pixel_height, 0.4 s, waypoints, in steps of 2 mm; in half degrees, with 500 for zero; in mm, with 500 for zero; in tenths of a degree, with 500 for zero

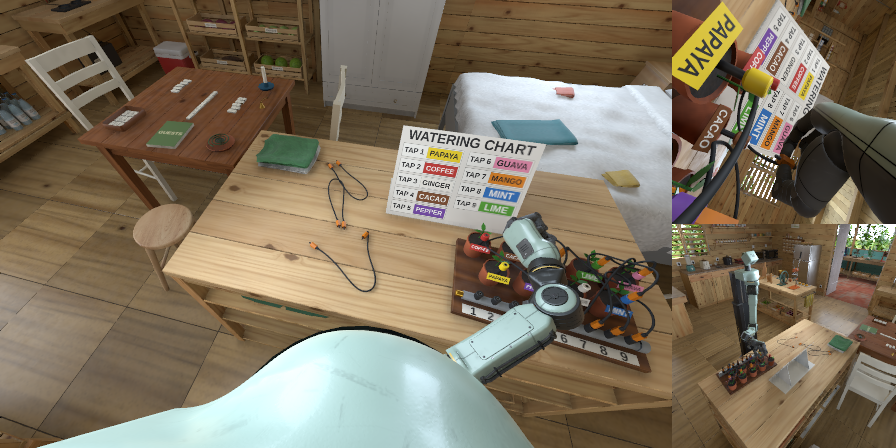R 533 570 429, 77 19 61, -61 -7 79, 1, tips 21 40 129, 26 67 131, 8 54 76, -13 52 67. Base. Camera 1575, 0 79 61, 100 0 0

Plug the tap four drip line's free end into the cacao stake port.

R531230492500500500499t503513495i501489495m500499501r500500500 B500500500
